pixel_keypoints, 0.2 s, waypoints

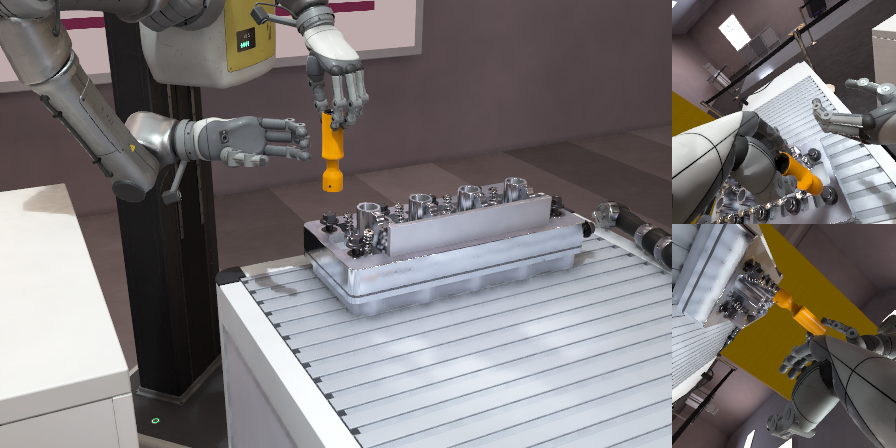R -80 -101 1102, 69 23 -68, 72 -30 63, 63, tips 12 11 134, 25 90 135, 6 90 135, -11 91 132. L -7 -176 1223, 1 92 39, -59 -31 74, 27, tips 15 -30 133, 25 -72 135, 6 -73 135, -11 -68 131. Camera 612, -1 -92 -39

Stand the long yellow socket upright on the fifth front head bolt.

R397379499423409498467388501t500500500i500501500m500500500r500500500 L491255510486360505497366515t500478493i498515495m500510496
